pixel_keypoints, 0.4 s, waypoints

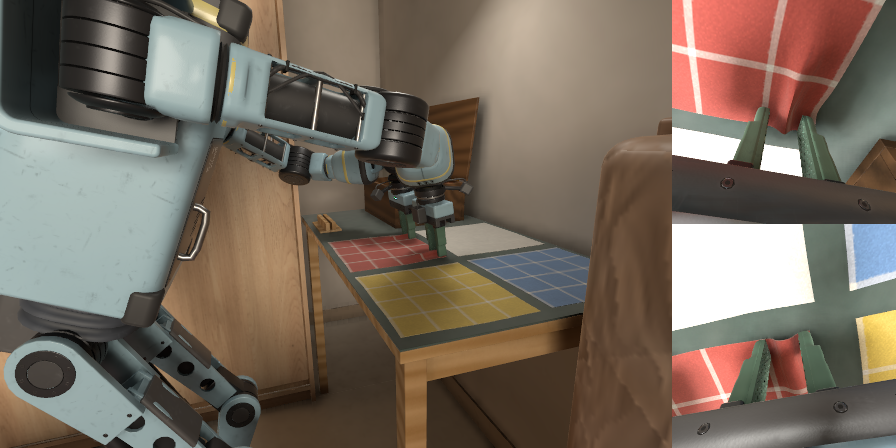R 244 59 852, 20 94 27, 24 22 -95, 29. L 206 24 1002, 19 94 27, -23 -23 95, 29. Base. Camera 1073, -6 -97 -24

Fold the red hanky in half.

R592465505595533500603539511 L565452499569510494575515504 B500500500
